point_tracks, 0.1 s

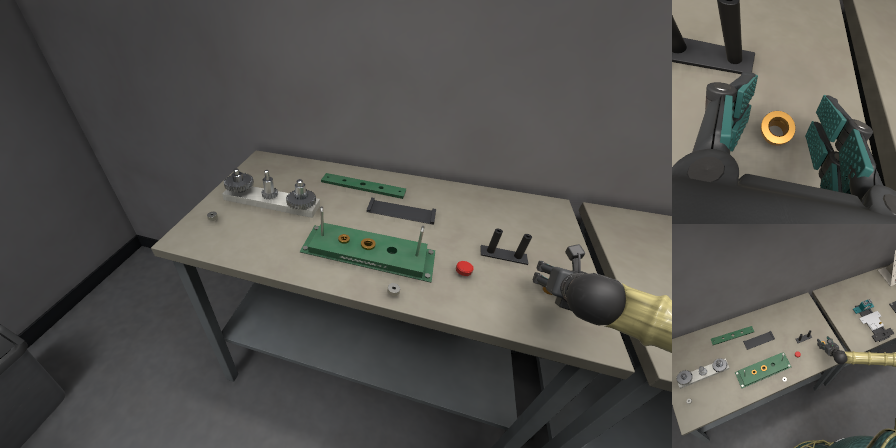R 526 127 786, 33 -1 94, 91 28 -32, 62. Base. Head 24 40. Camera 649, 0 -77 -64
0: (573.4, 286.0, 0.673)
1: (537.0, 270.7, 0.799)
2: (575.5, 282.1, 0.773)
base: (0.000, 0.000, 0.000)
head: (0.424, 0.695)

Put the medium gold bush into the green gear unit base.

0: (573.3, 285.8, 0.672)
1: (546.1, 273.2, 0.792)
2: (565.8, 279.1, 0.779)
